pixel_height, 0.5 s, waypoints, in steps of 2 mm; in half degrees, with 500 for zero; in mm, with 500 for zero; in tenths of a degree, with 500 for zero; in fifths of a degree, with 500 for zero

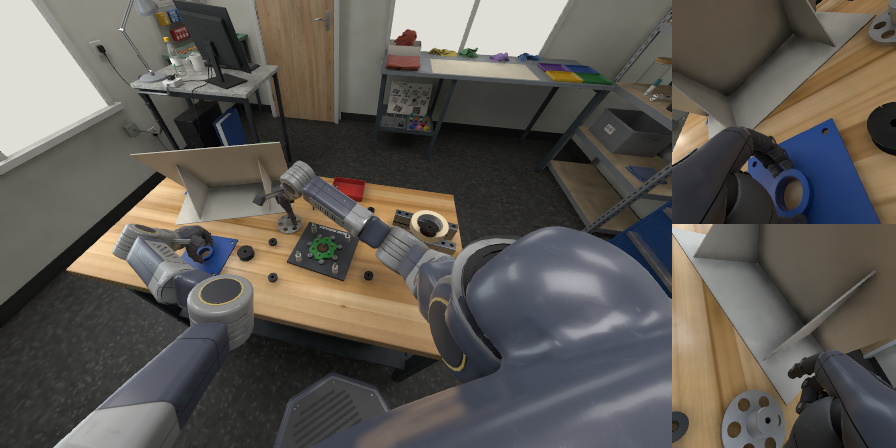R -168 569 536, 1 100 0, -56 0 83, 72, tips 15 -12 123, 15 106 123, 6 43 74, -10 40 66, -22 39 59. L -418 615 405, 0 100 0, 3 0 -100, 45, tips 15 -15 124, 24 -74 125, 7 -75 125, -10 -43 56, -22 -42 51. Base. Head -30 50. Camera 1438, 0 76 64, 100 0 0

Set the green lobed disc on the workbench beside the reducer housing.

R289210445499501501479t501512503i500486503m500500500r500500500l501500500 L203250411500500500485t501473494i498515497m500512496r500500500l501501501 B500500500 E501499
